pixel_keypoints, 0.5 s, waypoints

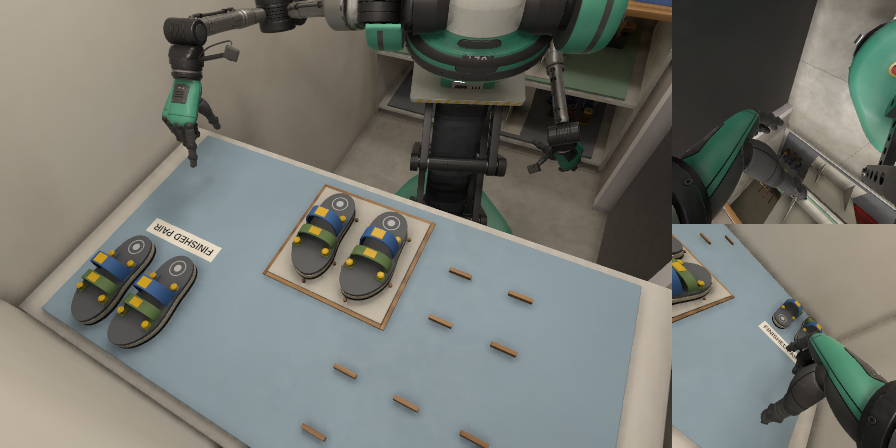R -288 -177 899, 10 57 82, -28 80 -53, 71, tips 15 -12 123, 16 105 124, 6 44 74, -10 41 66, -21 39 59. L 639 -205 1223, 2 -29 96, -78 -60 -17, 96, tips 15 12 123, 21 -106 124, 4 -106 125, -13 -107 122, -28 -104 102. Base. Camera 1596, -10 -57 -81

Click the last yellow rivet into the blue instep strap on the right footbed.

done
